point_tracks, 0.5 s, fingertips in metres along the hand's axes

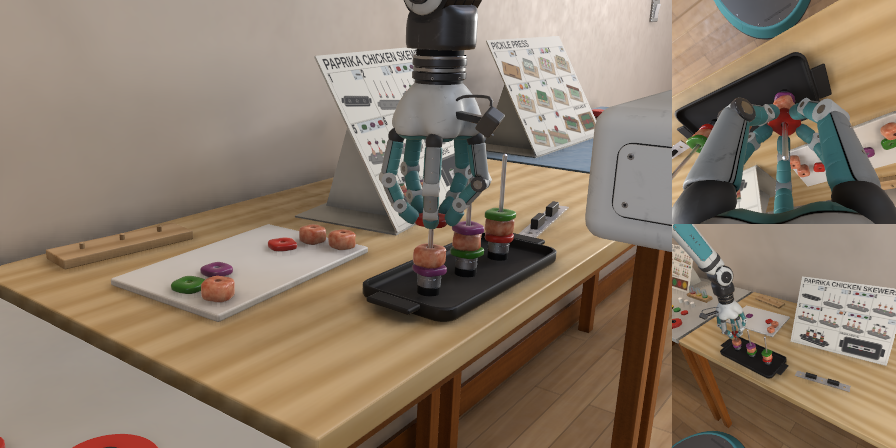R 114 -16 841, 0 96 29, -88 -14 46, 32, tips 0 -23 147, 23 -7 147, 14 20 146, -15 20 147, -22 -7 146. Base. Camera 334, 0 -96 -29
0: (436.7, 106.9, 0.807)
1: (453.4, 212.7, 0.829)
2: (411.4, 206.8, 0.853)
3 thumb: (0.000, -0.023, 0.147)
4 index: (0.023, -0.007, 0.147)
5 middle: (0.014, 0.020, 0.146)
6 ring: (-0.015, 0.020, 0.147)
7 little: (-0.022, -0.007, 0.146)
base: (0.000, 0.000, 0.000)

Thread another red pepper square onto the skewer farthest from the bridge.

0: (436.3, 130.9, 0.814)
1: (452.9, 235.3, 0.836)
2: (410.5, 228.4, 0.861)
3 thumb: (0.000, -0.024, 0.147)
4 index: (0.024, -0.007, 0.147)
5 middle: (0.014, 0.021, 0.147)
6 ring: (-0.016, 0.021, 0.147)
7 little: (-0.023, -0.007, 0.146)
